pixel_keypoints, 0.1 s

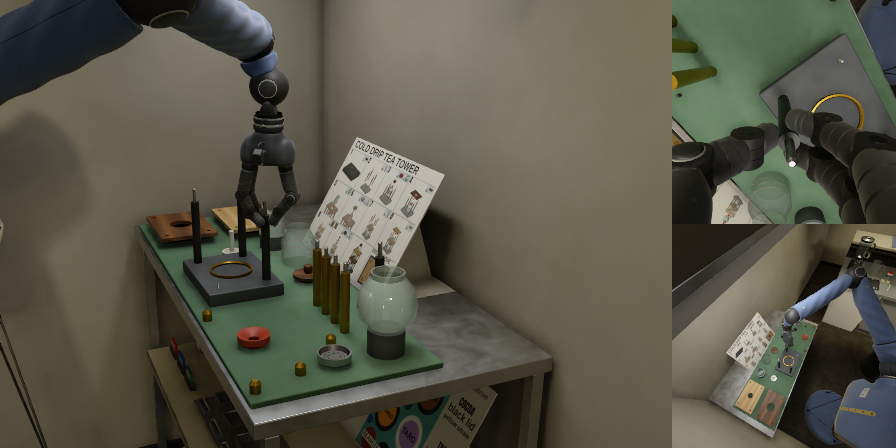R -140 -17 1557, -4 95 32, -97 -12 21, 3, tips 0 -14 176, 15 11 178, -15 11 178. Base. Camera 643, 1 -95 -31

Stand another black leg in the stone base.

R432402499434488499426487499t500512495i500492496m500490496 B500500500
